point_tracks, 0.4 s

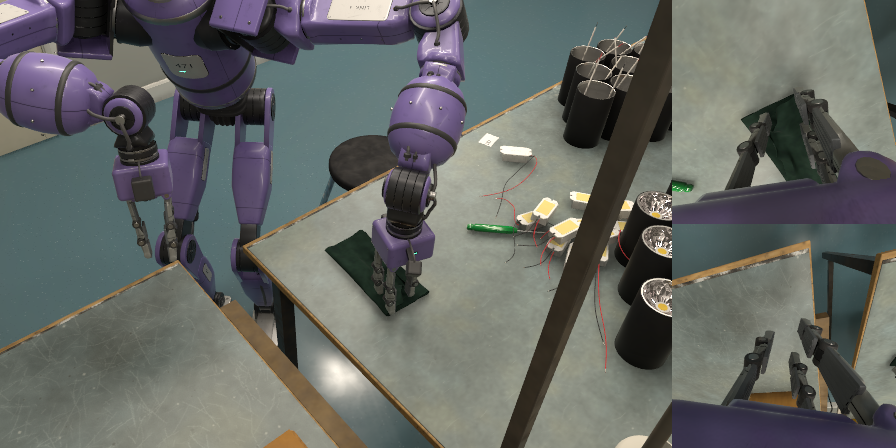R -317 36 1147, 6 88 47, 97 -16 18, 30. L 118 126 1230, 0 74 68, -93 25 -27, 40. Camera 965, 0 -73 -68
0: (144.4, 181.9, 1.090)
1: (143.6, 245.3, 1.142)
2: (172.1, 240.6, 1.151)
10: (401.0, 244.2, 1.149)
11: (382.3, 293.0, 1.222)
12: (410.7, 284.4, 1.238)

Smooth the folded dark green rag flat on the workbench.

0: (144.3, 181.9, 1.090)
1: (143.6, 245.3, 1.142)
2: (171.8, 240.7, 1.151)
10: (399.6, 249.2, 1.156)
11: (380.3, 297.6, 1.229)
12: (408.5, 289.3, 1.246)
